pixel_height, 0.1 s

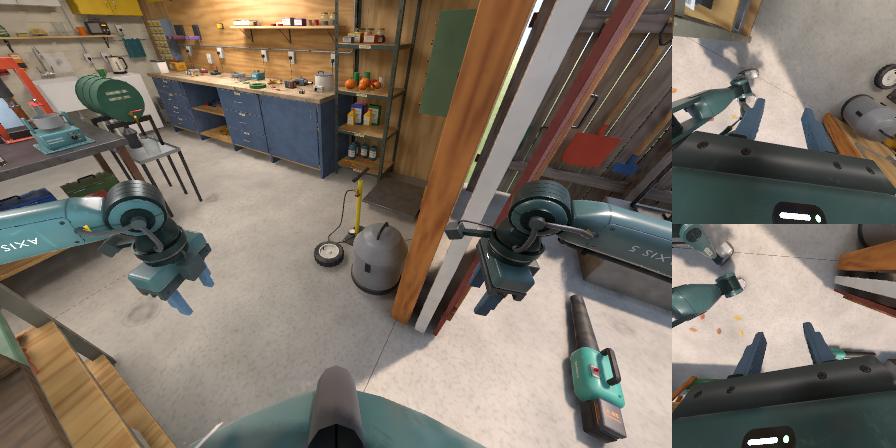R 276 396 261, 1 100 1, 26 -1 96, 52. L -271 398 263, 0 100 1, 25 -1 97, 52. Base. Head 0 40. Camera 588, 0 64 77, 100 0 0

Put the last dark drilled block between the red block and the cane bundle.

R478294192500500500500 L195294190500500500500 B532491540
